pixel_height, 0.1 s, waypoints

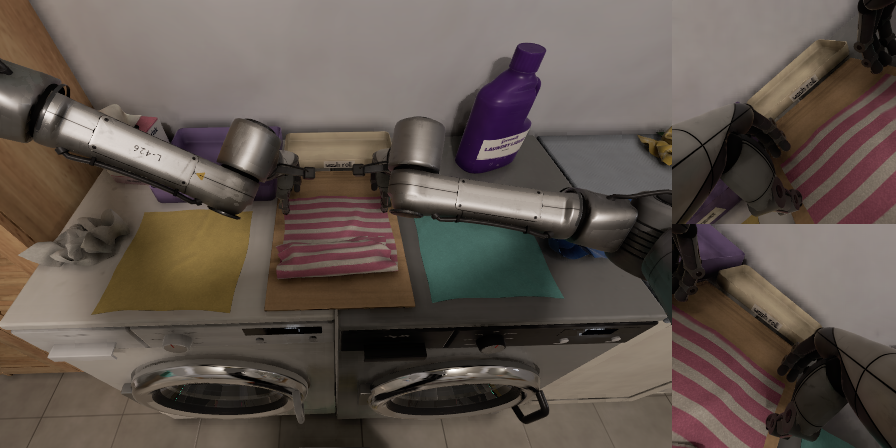R 98 497 515, 0 100 0, -7 0 100, 51, tips 13 17 134, 25 84 136, 7 84 135, -11 85 131. L -100 498 510, 0 100 0, -10 0 -99, 52, tips 13 -17 134, 25 -85 135, 6 -85 135, -11 -86 131. Base. Head 0 49. Camera 551, 0 76 66, 100 0 0

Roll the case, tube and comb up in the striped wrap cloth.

R378198041500497500499t501500500i500500500m500500500r500500500 L292200041499501501500t500500499i500500500m500500500r500500500 B500501500 E502502
